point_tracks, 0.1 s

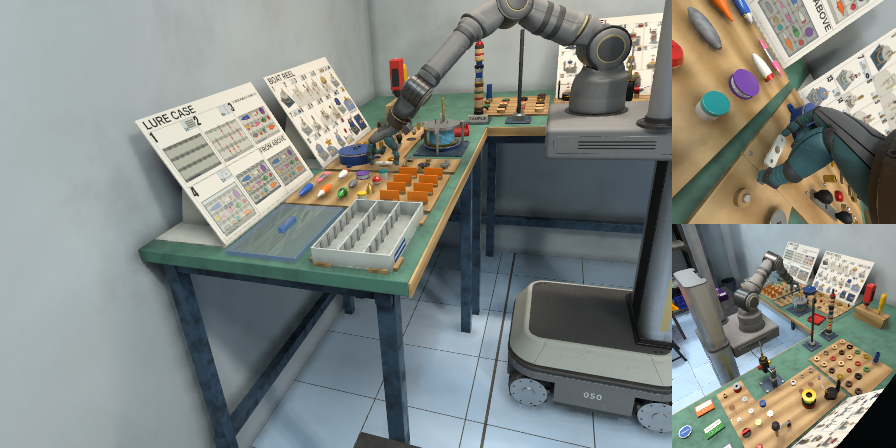R 131 -172 1300, 19 81 55, -91 -6 40, 39, tips 13 4 105, 13 74 106, 5 37 62. Base. Camera 1223, -11 -90 -42
0: (376.8, 119.4, 1.233)
1: (393.2, 160.3, 1.288)
2: (372.8, 160.1, 1.312)
3: (0.013, 0.004, 0.105)
4: (0.013, 0.074, 0.106)
5: (0.005, 0.037, 0.062)
base: (0.000, 0.000, 0.000)

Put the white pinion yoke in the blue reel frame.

0: (376.8, 119.3, 1.233)
1: (392.5, 160.2, 1.289)
2: (373.4, 160.0, 1.311)
3: (0.013, 0.006, 0.105)
4: (0.013, 0.071, 0.106)
